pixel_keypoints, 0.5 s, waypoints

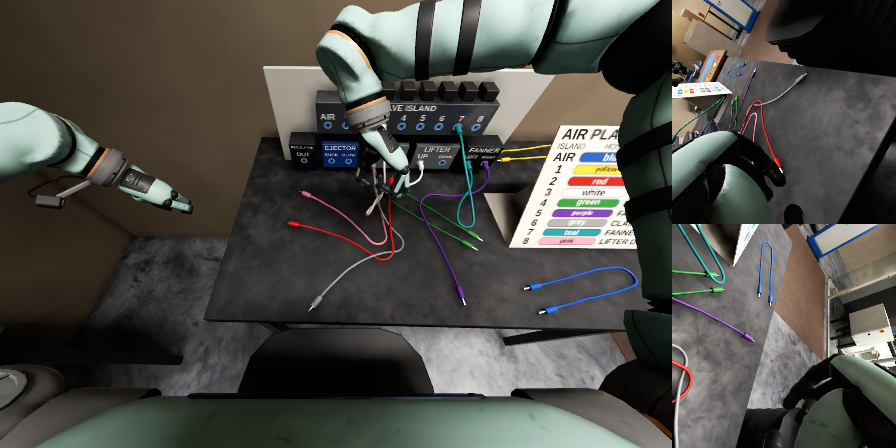R 69 -53 394, -23 71 67, 86 47 -20, 13, tips 14 21 90, 14 58 91, 6 36 62. L -332 -29 473, -5 35 94, -98 -19 2, 11, tips 14 -23 90, 14 -56 91, 5 -36 62. Base. Head 0 52. Camera 544, 0 -54 -84

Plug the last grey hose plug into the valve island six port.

R506504697480565636495581625t500499500i500501500m500500499 L298433500337476500349480500t500500500i500500500m500500500 B500500500
